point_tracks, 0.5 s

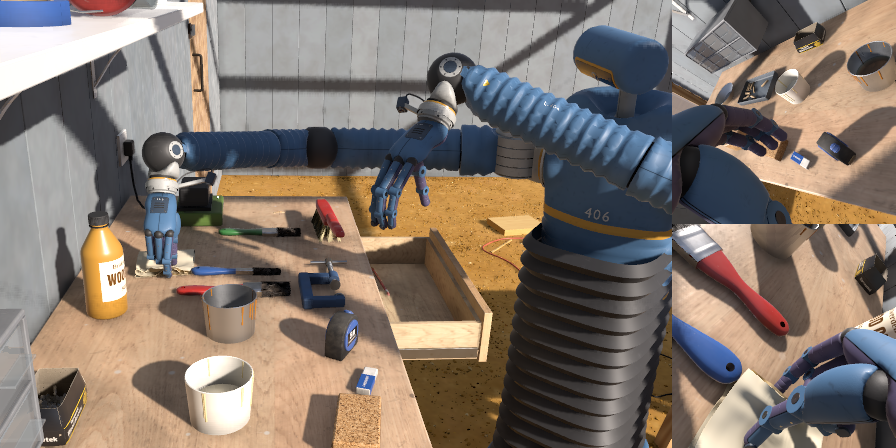R -347 86 1360, -4 88 46, 6 47 -88, 22, tips 16 15 145, 15 69 142, 6 34 80, -9 32 70. L 115 -24 1102, -3 94 35, 64 -25 73, 116, tips 15 27 139, 23 -111 142, 6 -111 142, -10 -112 137. Camera 742, 3 -94 -35
0: (165.0, 213.0, 1.305)
1: (171.2, 258.9, 1.379)
2: (167.9, 269.4, 1.342)
3: (0.016, 0.015, 0.145)
4: (0.015, 0.069, 0.142)
5: (0.006, 0.034, 0.080)
6: (-0.009, 0.032, 0.070)
10: (407.6, 139.2, 1.060)
11: (424.3, 199.7, 1.151)
12: (379.0, 218.4, 1.052)
13: (0.015, 0.027, 0.139)
14: (0.023, -0.111, 0.142)
15: (0.006, -0.111, 0.142)
16: (-0.010, -0.112, 0.137)

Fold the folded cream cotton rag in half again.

0: (164.7, 215.3, 1.300)
1: (170.5, 262.4, 1.370)
2: (168.5, 269.3, 1.347)
3: (0.015, 0.029, 0.146)
4: (0.016, 0.055, 0.138)
5: (0.006, 0.034, 0.077)
6: (-0.009, 0.032, 0.067)
10: (407.7, 139.1, 1.060)
11: (424.4, 199.6, 1.151)
12: (379.0, 218.3, 1.052)
